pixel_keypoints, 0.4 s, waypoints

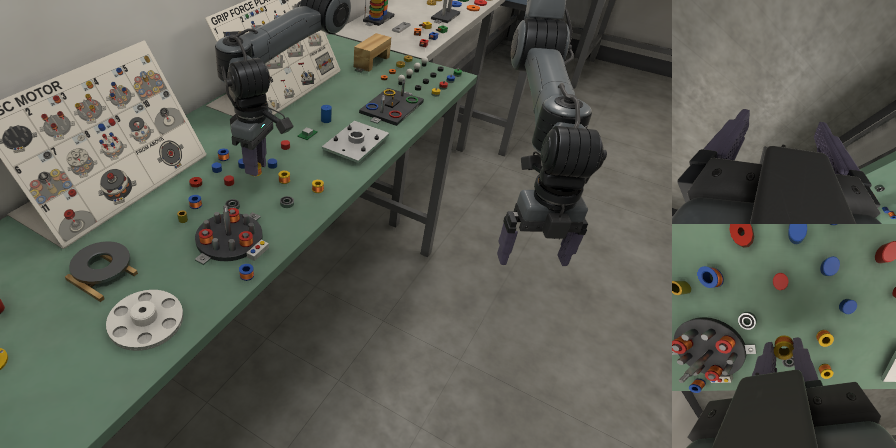R -180 -131 1226, -3 76 65, 39 -59 71, 27. L 336 53 934, -3 76 65, -100 -2 -2, 94. Base. Camera 788, 3 -76 -65

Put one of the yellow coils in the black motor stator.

R421396407420477414429462412 L715460500662543499728545499 B500500500
